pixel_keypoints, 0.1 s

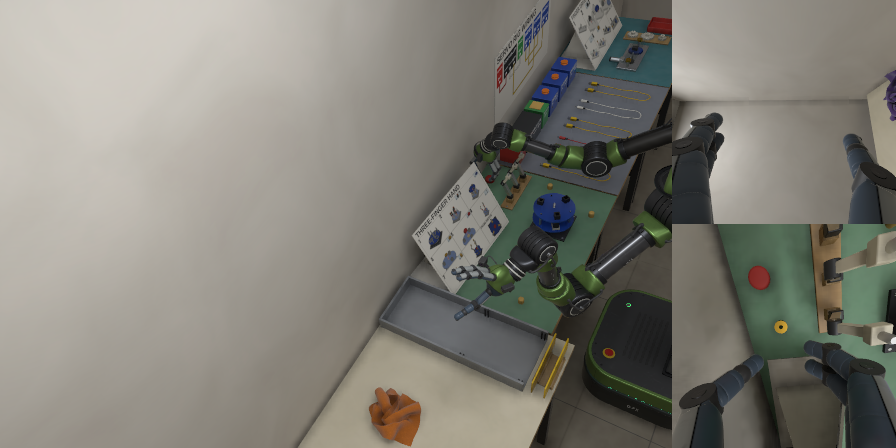R 597 -200 2306, 20 66 72, 76 36 -54, 44, tips 0 -31 145, 12 30 147, -12 30 147. L 310 179 1447, -92 32 -21, 13 78 61, 126, tips 0 75 145, 12 -74 147, -12 -74 146. Base. Camera 2592, -20 -66 -72

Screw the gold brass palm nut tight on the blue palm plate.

R647393503641424501653429504t500500500i500500500m500500500 L663584504i500500500m500499500 B500500500
